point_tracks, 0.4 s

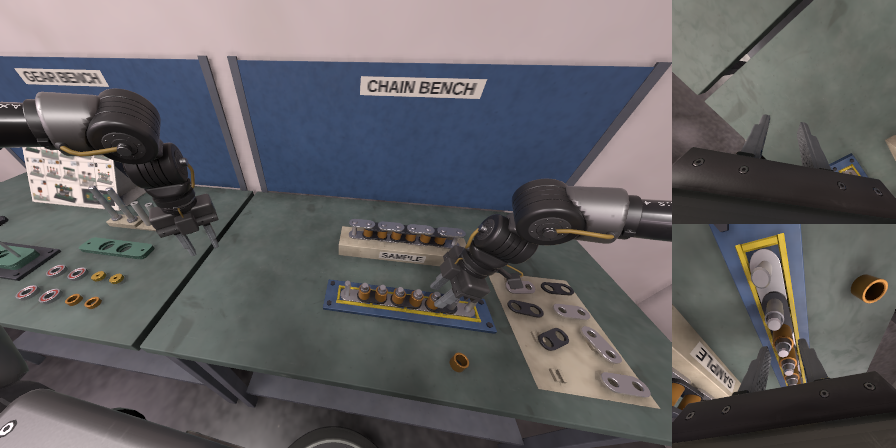R 252 172 549, -28 70 66, -12 66 -74, 39. L -318 53 537, 0 75 66, 86 -34 39, 39. Base. Camera 563, 0 -75 -66
0: (470.8, 265.2, 0.470)
1: (435.1, 282.8, 0.571)
2: (440.3, 304.3, 0.527)
10: (179.4, 204.5, 0.458)
11: (215.4, 240.4, 0.548)
12: (188.6, 249.7, 0.525)
base: (0.000, 0.000, 0.000)

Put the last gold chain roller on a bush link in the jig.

0: (481.2, 263.0, 0.441)
1: (440.3, 283.1, 0.541)
2: (450.6, 307.7, 0.493)
10: (179.3, 204.5, 0.458)
11: (215.4, 240.4, 0.548)
12: (188.5, 249.7, 0.525)
